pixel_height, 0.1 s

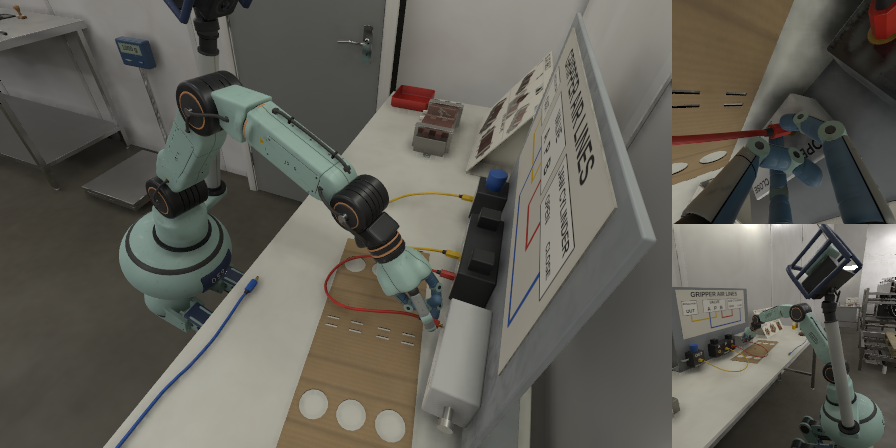R 177 549 353, 54 75 -38, 73 -65 -23, 20, tips 0 28 101, 13 -4 143, -12 -4 143. Base. Camera 618, 1 67 74, 100 -1 0

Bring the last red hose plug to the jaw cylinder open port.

R431319067500500500485i481502493m518502492 B500500500
